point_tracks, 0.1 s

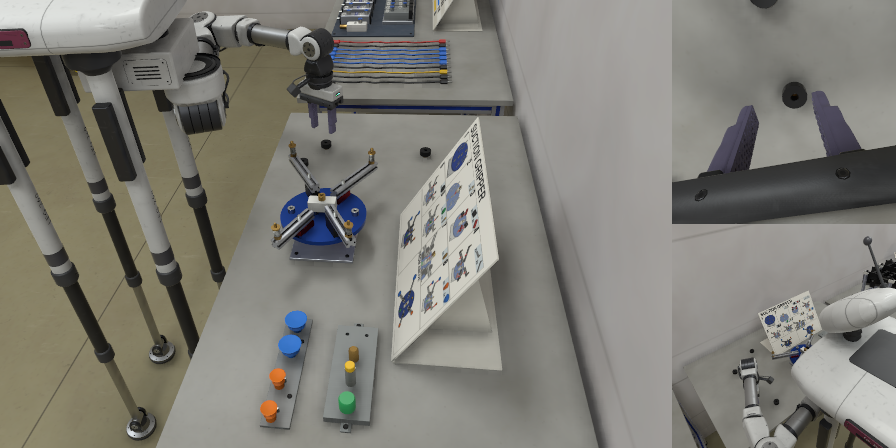R -34 -266 1488, 5 77 63, -79 -35 50, 50. Base. Camera 820, -5 -77 -63
0: (319.2, 83.2, 1.412)
1: (332.6, 128.0, 1.471)
2: (312.5, 121.3, 1.505)
base: (0.000, 0.000, 0.000)

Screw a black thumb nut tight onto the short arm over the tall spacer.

0: (319.8, 86.9, 1.418)
1: (333.2, 131.4, 1.477)
2: (313.1, 124.5, 1.511)
